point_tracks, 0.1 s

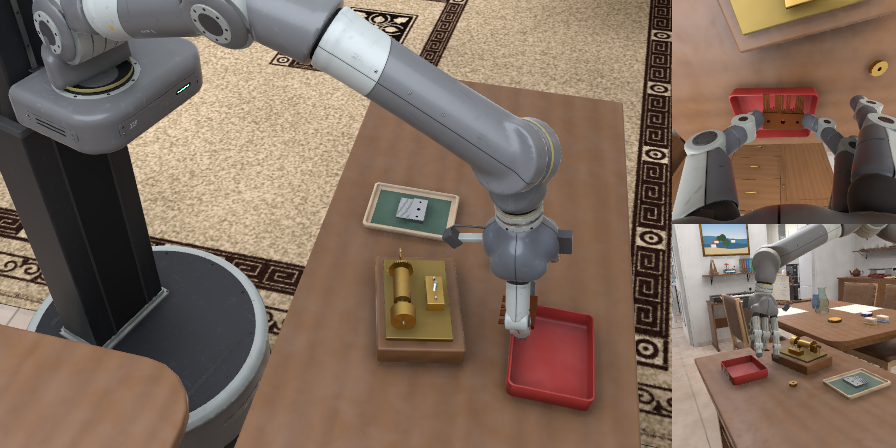R 273 118 1039, 21 72 66, 29 -69 66, 50, tips 0 -39 176, 30 95 176, 0 34 178, -30 106 171. Camera 898, 0 -72 -69
0: (520.3, 246.7, 0.959)
1: (520.8, 323.6, 1.016)
2: (526.7, 286.3, 1.062)
3: (0.000, -0.039, 0.176)
4: (0.030, 0.095, 0.176)
5: (0.000, 0.034, 0.178)
6: (-0.030, 0.106, 0.171)

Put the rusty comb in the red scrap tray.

0: (530.0, 258.9, 0.965)
1: (533.3, 331.2, 1.024)
2: (539.0, 301.7, 1.060)
3: (0.000, -0.024, 0.172)
5: (0.000, 0.014, 0.172)
6: (-0.030, 0.108, 0.170)
